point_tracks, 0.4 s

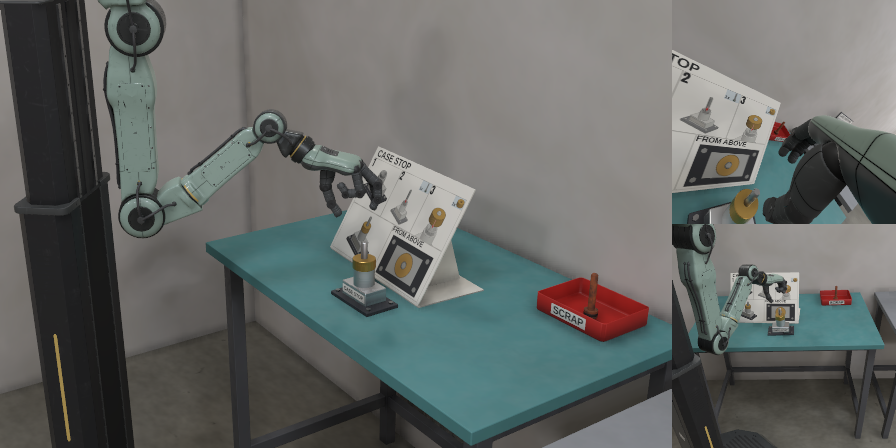R 43 -42 1999, 29 90 32, 95 -22 -24, 66, tips 20 13 148, 31 99 150, 8 99 150, -13 48 80. Base. Camera 907, -1 -94 -35
0: (338.4, 155.2, 1.960)
1: (335.9, 208.6, 2.009)
2: (372.3, 199.8, 1.988)
3: (0.020, 0.013, 0.148)
4: (0.031, 0.099, 0.150)
5: (0.008, 0.099, 0.150)
6: (-0.013, 0.048, 0.080)
base: (0.000, 0.000, 0.000)

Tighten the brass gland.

0: (331.5, 152.1, 1.952)
1: (331.9, 206.6, 1.997)
2: (367.9, 193.4, 1.991)
6: (-0.013, 0.048, 0.079)
